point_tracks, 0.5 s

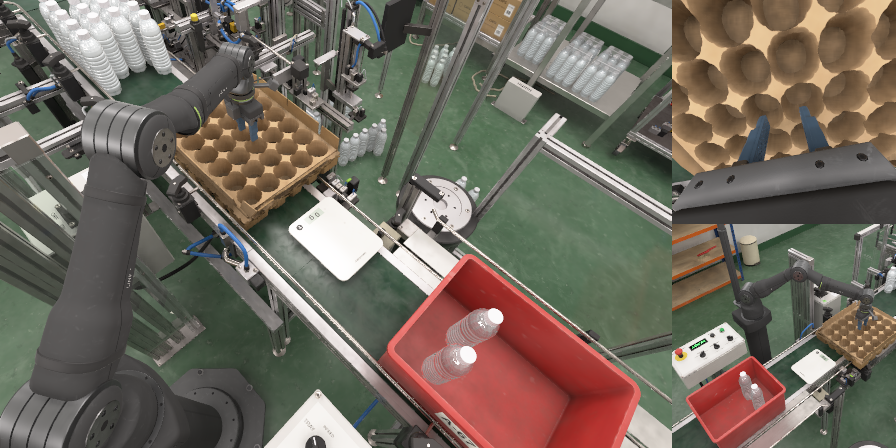R -256 -269 1012, -9 51 85, 72 63 -30, 44. Camera 846, 9 -51 -85
0: (241.2, 96.3, 0.910)
1: (239.8, 124.4, 1.022)
2: (254.1, 136.5, 1.003)

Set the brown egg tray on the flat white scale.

0: (242.7, 103.4, 0.931)
1: (241.2, 130.0, 1.043)
2: (255.2, 142.0, 1.024)
